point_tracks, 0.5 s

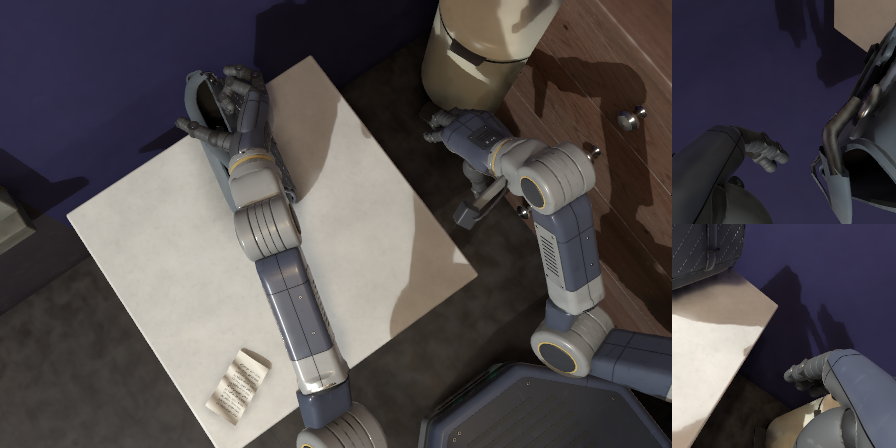R 178 -91 1019, 0 22 98, -58 -80 18, 96, tips 15 -12 123, 21 106 124, 4 106 125, -13 107 122, -28 104 102. L -175 -171 949, -79 -49 36, -60 72 -33, 85, tips 15 2 125, 24 -97 126, 7 -97 126, -10 -40 66, -21 -39 60. Camera 1610, 0 -21 -98
0: (470.4, 134.5, 0.902)
1: (479.1, 192.8, 1.009)
2: (431.4, 132.0, 1.030)
3: (0.015, -0.012, 0.123)
4: (0.021, 0.106, 0.124)
5: (0.004, 0.106, 0.125)
6: (-0.013, 0.107, 0.122)
7: (-0.028, 0.104, 0.102)
10: (274.5, 137.9, 0.906)
11: (183.1, 124.7, 0.932)
12: (233.4, 74.5, 0.967)
13: (0.015, 0.002, 0.125)
14: (0.024, -0.097, 0.126)
15: (0.007, -0.097, 0.126)
16: (-0.010, -0.040, 0.066)
17: (-0.021, -0.039, 0.060)

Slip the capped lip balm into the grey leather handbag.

0: (470.4, 134.6, 0.902)
1: (479.0, 192.9, 1.009)
2: (431.3, 132.0, 1.030)
10: (275.6, 138.8, 0.873)
11: (177.9, 128.1, 0.897)
12: (235.7, 70.4, 0.936)
13: (0.015, 0.013, 0.123)
14: (0.024, -0.106, 0.124)
15: (0.006, -0.106, 0.126)
